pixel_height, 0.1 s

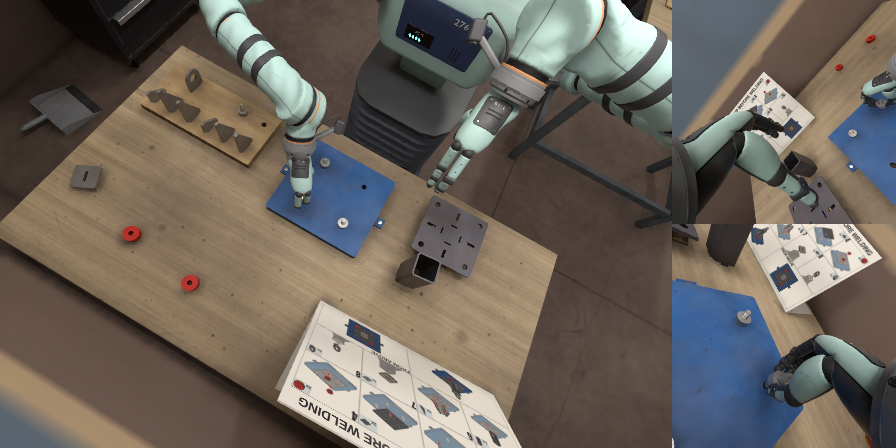R 3 634 268, 0 100 1, -2 1 -100, 16, tips 12 24 104, 18 52 105, 3 53 105. L 222 397 237, 0 100 0, 49 0 87, 81, tips 13 10 103, 18 -89 104, 3 -90 105. Base. Camera 690, 11 95 30, 99 -12 0

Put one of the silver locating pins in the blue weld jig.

R302194051500500500485t503521492i499485495m500493497 L446159293 B500500500
